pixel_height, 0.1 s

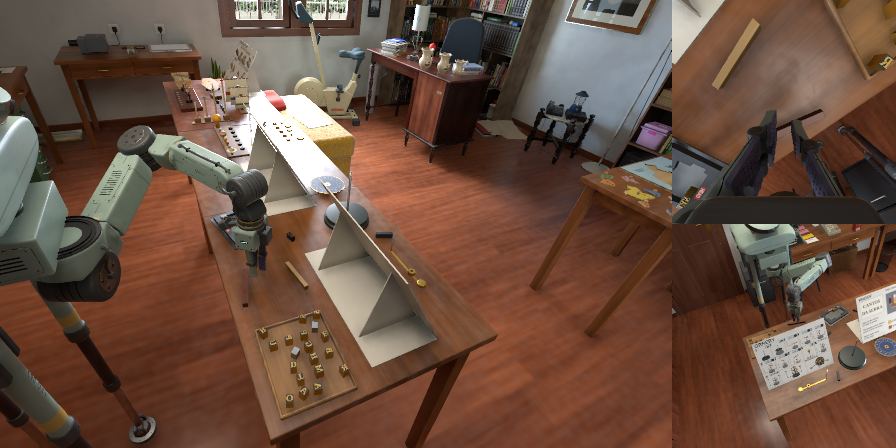R -172 663 671, 0 100 0, -26 0 -97, 18. Base. Camera 746, 4 60 80, 100 -6 0

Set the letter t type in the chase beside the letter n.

R261279083500518500500 B500500500
